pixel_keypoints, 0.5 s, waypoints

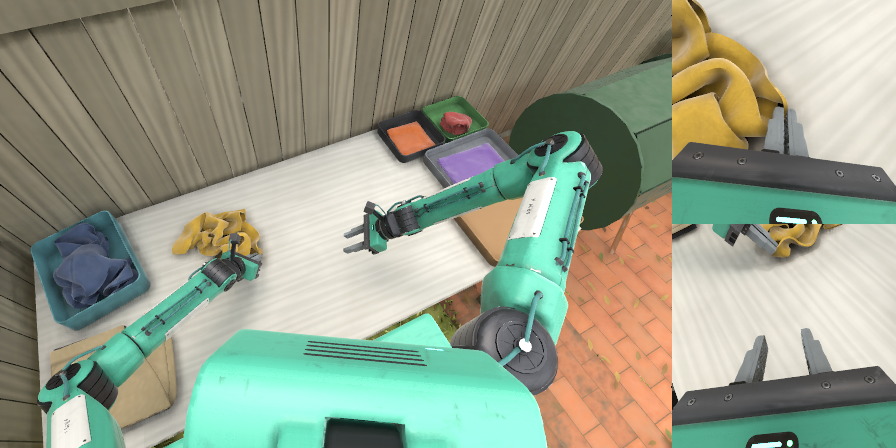R 37 55 1064, -76 33 57, 3 -85 53, 41. L -254 107 1143, 27 -15 95, 91 35 -20, 3. Base. Camera 1067, 2 -53 -85

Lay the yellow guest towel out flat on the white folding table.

R547504503512537498512511499 L368490339400498353397494354 B500500500
